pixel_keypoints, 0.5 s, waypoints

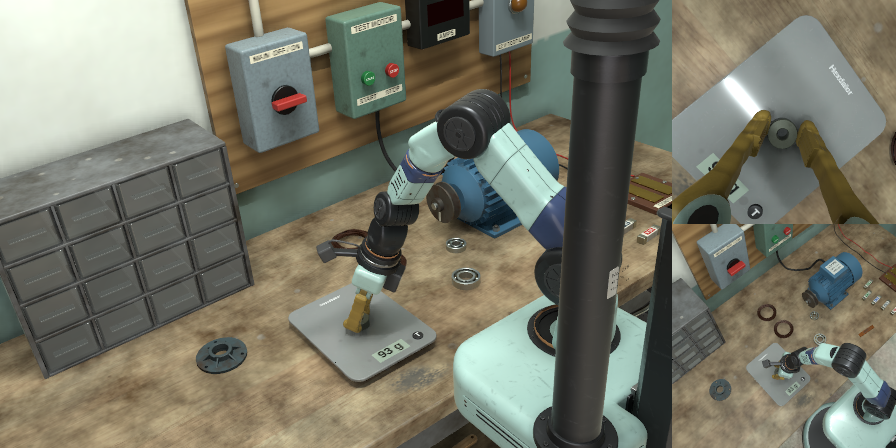R 37 150 1163, -23 77 59, 33 -51 80, 30. Camera 758, -11 -86 -50

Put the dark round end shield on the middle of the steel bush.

R540553500513656488528610511
